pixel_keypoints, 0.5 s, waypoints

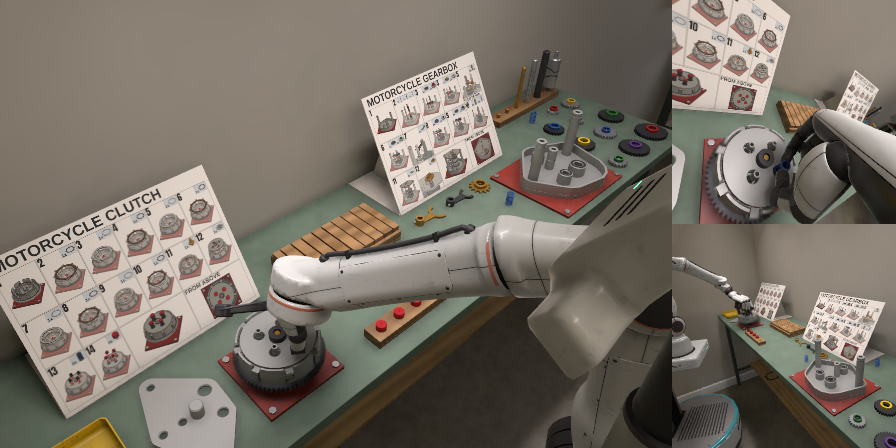R -67 194 1027, 1 76 65, -3 -65 76, 3, tips 24 49 154, 26 81 156, 9 64 89, -14 60 80, -31 59 72. Base. Camera 1727, -1 -78 -63

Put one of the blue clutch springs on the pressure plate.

R459599508461672509462661505t501506498i501493497m500500500r500500500l501500500 B500500500
